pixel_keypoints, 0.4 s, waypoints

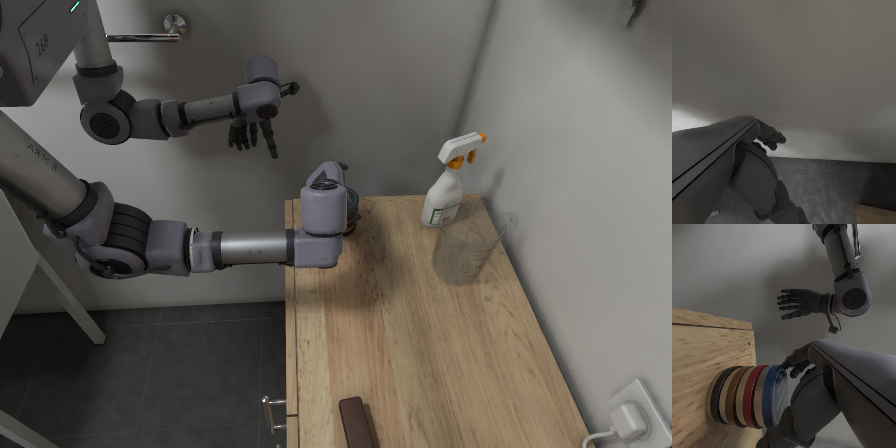R 12 -53 898, 50 18 85, -54 -69 47, 90, tips 15 -5 125, 26 102 125, 5 98 126, -15 96 122, -36 87 110. L -189 -191 1092, 11 83 54, 64 35 -68, 96, tips 15 12 123, 26 -105 124, 5 -106 125, -16 -106 122, -40 -102 103. Camera 712, 4 -68 -73

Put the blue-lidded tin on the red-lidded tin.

R472434491519486490489431494t500501501i500499501m500506500r500505500l497511496
